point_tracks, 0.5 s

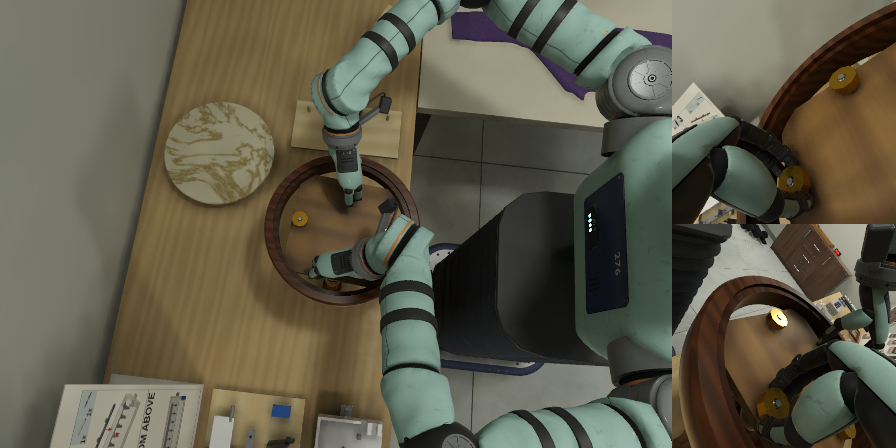R 26 -68 902, -2 26 97, 10 96 -25, 22, tips 11 21 105, 20 57 106, 5 56 106. L -4 79 862, -2 25 97, 99 -16 6, 23, tips 13 -21 105, 20 -56 106, 5 -57 106. Base. Camera 1841, 2 -25 -97
0: (352.4, 161.8, 0.786)
1: (347.9, 175.5, 0.907)
2: (350.3, 197.2, 0.897)
3: (0.011, 0.021, 0.105)
4: (0.020, 0.057, 0.106)
5: (0.005, 0.056, 0.106)
10: (333.3, 255.2, 0.746)
11: (344.4, 266.0, 0.863)
12: (320.6, 269.9, 0.861)
13: (0.013, -0.021, 0.105)
14: (0.020, -0.056, 0.106)
15: (0.005, -0.057, 0.106)
base: (0.000, 0.000, 0.000)

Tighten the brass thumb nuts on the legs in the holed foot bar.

0: (352.4, 161.6, 0.786)
1: (348.3, 179.3, 0.906)
2: (349.8, 193.1, 0.899)
3: (0.013, 0.032, 0.102)
4: (0.019, 0.049, 0.104)
5: (0.005, 0.051, 0.104)
10: (332.9, 255.2, 0.747)
11: (338.4, 272.2, 0.862)
12: (326.3, 263.7, 0.865)
13: (0.014, -0.035, 0.101)
14: (0.019, -0.051, 0.104)
15: (0.005, -0.051, 0.103)
